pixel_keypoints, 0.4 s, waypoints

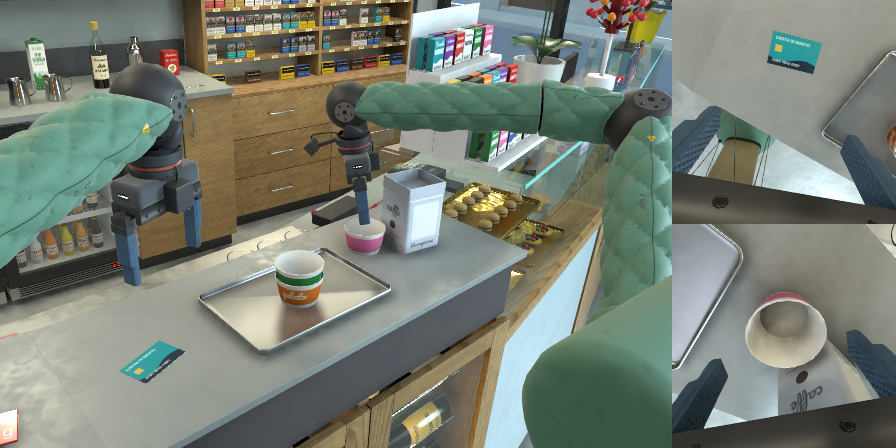R 53 -37 1220, 13 88 45, -4 -45 89, 106. L -228 42 804, -4 89 45, 46 -38 80, 106. Camera 609, 4 -89 -45

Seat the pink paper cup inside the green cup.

R520408513 L320420499
